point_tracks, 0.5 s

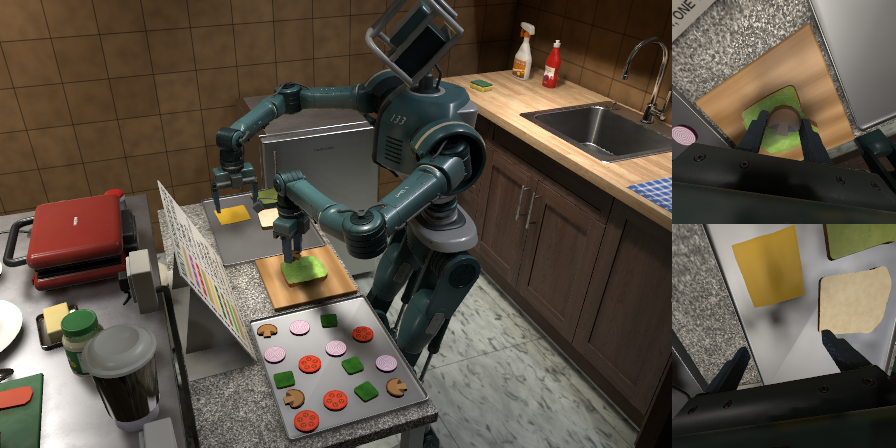R -293 -56 1671, 0 85 52, 92 -20 32, 100. L -113 77 1483, 0 85 52, 40 -48 78, 44. Base. Camera 915, 0 -85 -52
0: (231.9, 167.2, 1.608)
1: (215.7, 207.9, 1.651)
2: (255.6, 200.0, 1.691)
10: (289.9, 212.7, 1.421)
11: (297.5, 246.0, 1.508)
12: (286.3, 258.6, 1.459)
base: (0.000, 0.000, 0.000)

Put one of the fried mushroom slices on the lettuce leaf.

0: (231.9, 167.2, 1.608)
1: (215.7, 207.9, 1.651)
2: (255.7, 200.1, 1.690)
10: (287.7, 215.0, 1.431)
11: (295.5, 248.1, 1.518)
12: (283.9, 260.4, 1.470)
